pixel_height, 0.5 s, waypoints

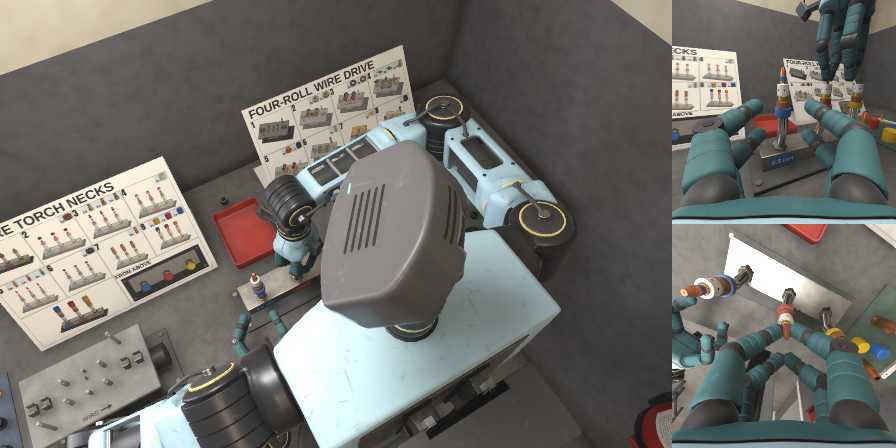R -90 899 437, 0 100 0, 57 0 82, 4, tips 18 -7 131, 19 13 131, -19 6 130, -19 -6 130. L -173 959 336, -11 -22 97, 99 0 11, 42, tips 19 29 131, 19 -30 132, -19 -29 131, -19 29 131. Base. Camera 1079, -2 86 50, 100 2 0

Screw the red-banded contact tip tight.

R296262179500549500496t500512495i500484493m500486493r500514493 L259318120500500500499t500500500i500500500m500500500r500500500 B500500500
